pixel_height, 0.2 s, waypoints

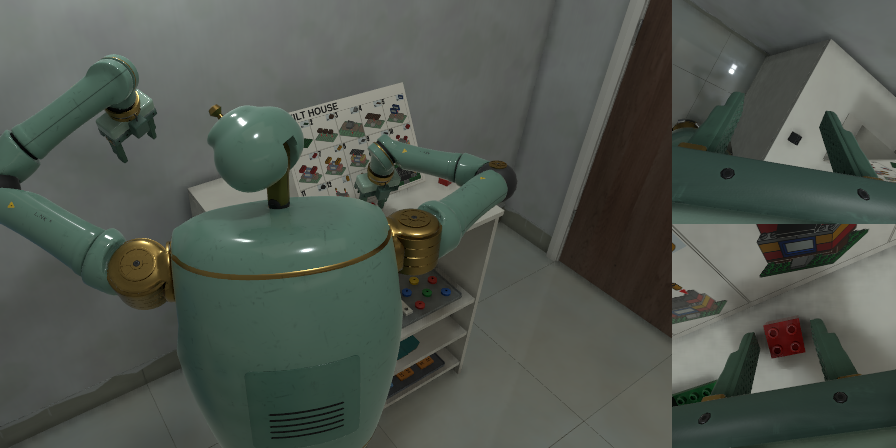R 114 904 1254, -10 97 24, 92 0 40, 49. L -421 608 1058, -9 90 42, 60 -29 75, 73. Base. Camera 926, 1 61 79, 100 -2 0

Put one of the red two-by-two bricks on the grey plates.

R370205022500500500451 L136144318 B500500500
